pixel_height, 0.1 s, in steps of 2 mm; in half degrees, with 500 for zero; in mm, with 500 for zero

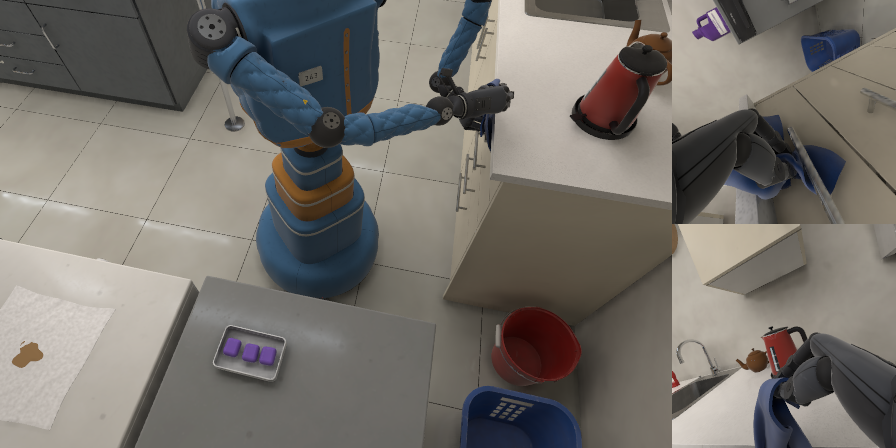R 442 823 945, 50 41 76, 86 -34 -39, 0, tips 17 37 125, 24 51 125, 6 52 125, -13 48 121. L 499 1055 1036, 95 23 -21, 22 0 98, 3, tips 16 -32 125, 24 -51 125, 6 -52 126, -13 -46 120. Camera 1888, -1 85 53, 100 1 0

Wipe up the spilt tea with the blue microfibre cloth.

R499088532500500500501t503525491i499488495m500492496r500500500 L491125417500500501497t502475491i499514495m500507496r499498500
